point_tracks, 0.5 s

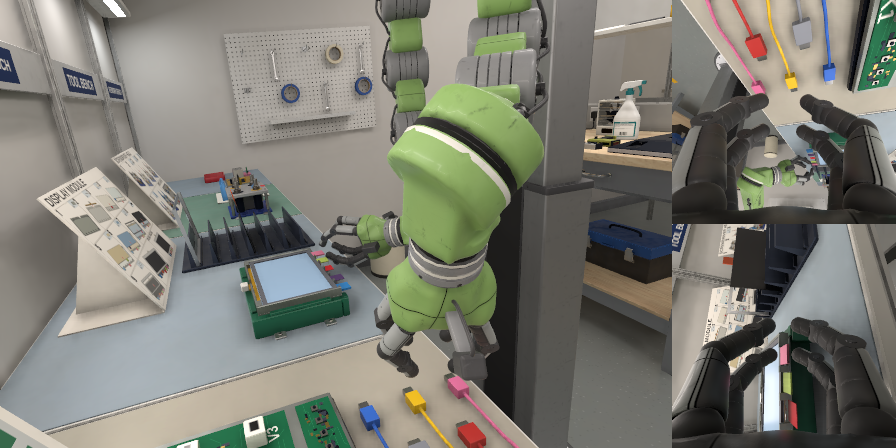R -11 46 904, -82 17 54, 42 82 38, 15, tips 18 -16 147, 18 15 147, -18 16 147, -18 -16 147. L 102 137 434, 8 71 70, -100 10 2, 31, tips 18 23 146, 18 -23 146, -18 -23 146, -18 22 146. Base. Camera 371, -10 -95 -30
0: (376.7, 234.8, 0.840)
1: (327.0, 237.1, 0.898)
2: (333.5, 249.3, 0.911)
3: (0.018, -0.016, 0.147)
4: (0.018, 0.015, 0.147)
5: (-0.018, 0.016, 0.147)
6: (-0.018, -0.016, 0.147)
10: (439.9, 281.5, 0.350)
11: (405.6, 350.6, 0.434)
12: (452.0, 346.4, 0.433)
13: (0.018, 0.023, 0.146)
14: (0.018, -0.023, 0.146)
15: (-0.018, -0.023, 0.146)
16: (-0.018, 0.022, 0.146)
base: (0.000, 0.000, 0.000)

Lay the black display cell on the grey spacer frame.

0: (362.9, 192.6, 0.849)
1: (316.4, 204.6, 0.910)
2: (325.1, 216.0, 0.923)
5: (-0.018, 0.016, 0.146)
6: (-0.018, -0.015, 0.147)
10: (440.0, 280.8, 0.351)
11: (405.7, 350.0, 0.435)
12: (452.1, 345.9, 0.434)
